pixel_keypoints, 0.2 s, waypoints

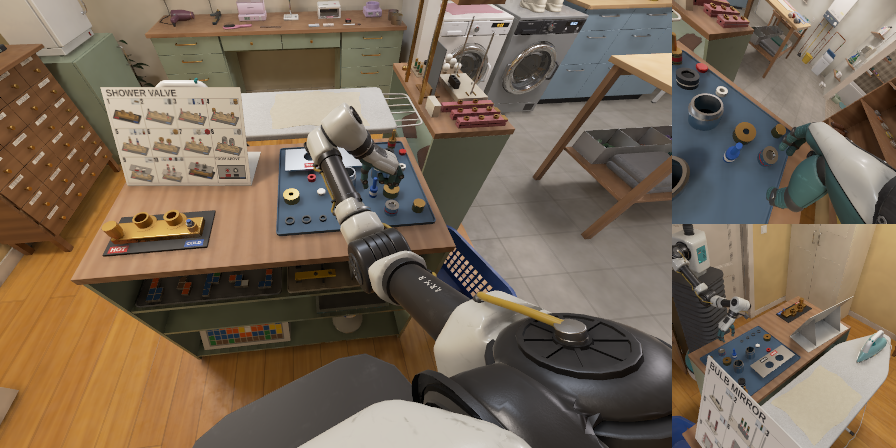R 119 -113 764, 0 63 77, 99 -8 7, 55, tips 14 12 125, 24 81 125, 6 82 126, -10 40 66, -22 39 60. Base. Head -25 50. Camera 643, 0 -63 -77

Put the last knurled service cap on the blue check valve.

R551383502533440499556436503t501506499i500497500m500497499r500500499l501500499 B500500500 E500500
